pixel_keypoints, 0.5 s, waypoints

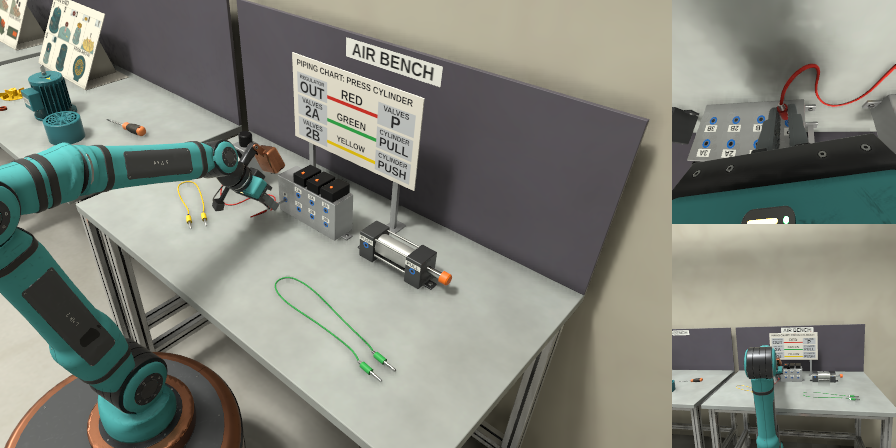R -172 -52 1489, 50 45 74, -72 -26 64, 13. Camera 893, 1 -81 -59

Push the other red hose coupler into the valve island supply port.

R416428513446464515441461509
